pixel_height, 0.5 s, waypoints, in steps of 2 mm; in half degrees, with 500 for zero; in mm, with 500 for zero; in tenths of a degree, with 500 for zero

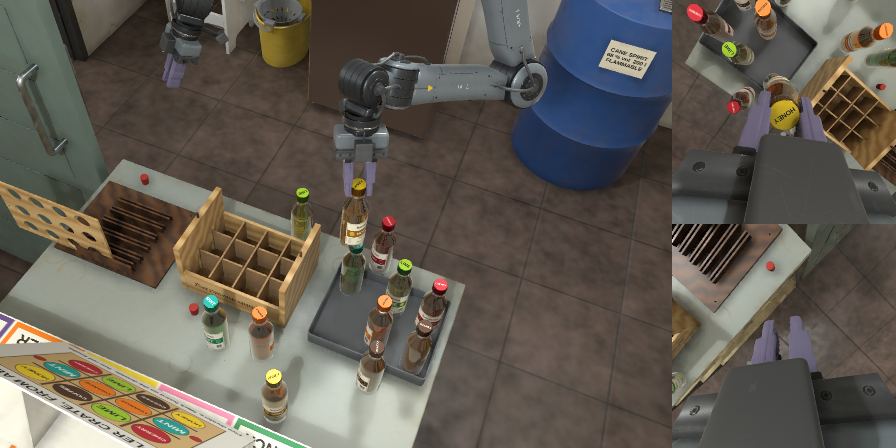R -329 1009 1167, -34 92 -21, -52 0 85, 15. L 98 910 770, 3 94 -34, -100 0 -9, 29. Base. Camera 2134, 5 80 60, 100 -6 0

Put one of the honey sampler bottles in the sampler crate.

R171078562500500500500 L256183609500531500490 B500500500
